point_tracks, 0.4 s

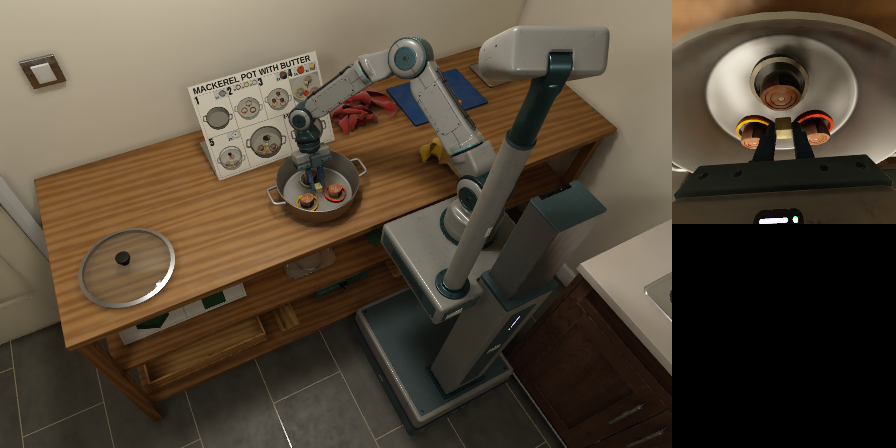R -59 -123 1521, 16 84 52, 89 -35 29, 23. Base. Camera 1207, 3 -58 -81
0: (308.9, 148.3, 1.458)
1: (310.0, 185.8, 1.515)
2: (322.3, 181.3, 1.527)
base: (0.000, 0.000, 0.000)

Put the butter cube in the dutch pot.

0: (309.1, 149.1, 1.461)
1: (310.3, 186.5, 1.518)
2: (322.3, 182.1, 1.530)
